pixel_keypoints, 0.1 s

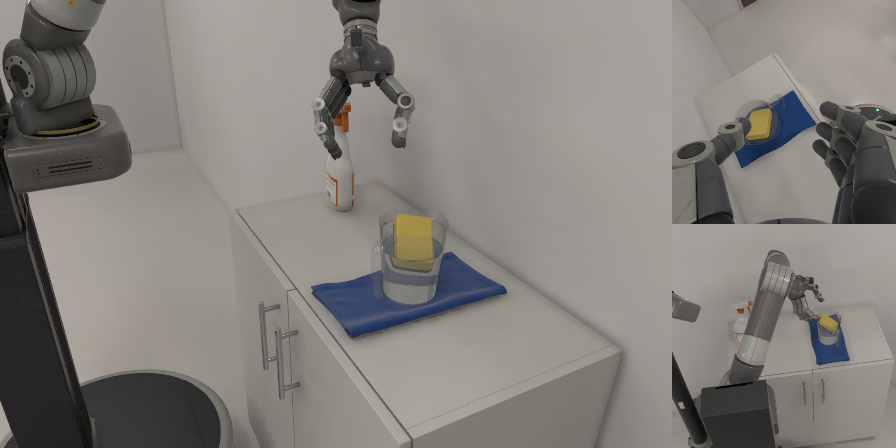R 49 -145 921, 3 99 -17, -98 6 18, 89, tips 0 -57 176, 30 55 178, 0 55 178, -30 55 178. Camera 573, 0 -89 -45

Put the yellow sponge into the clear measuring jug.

done
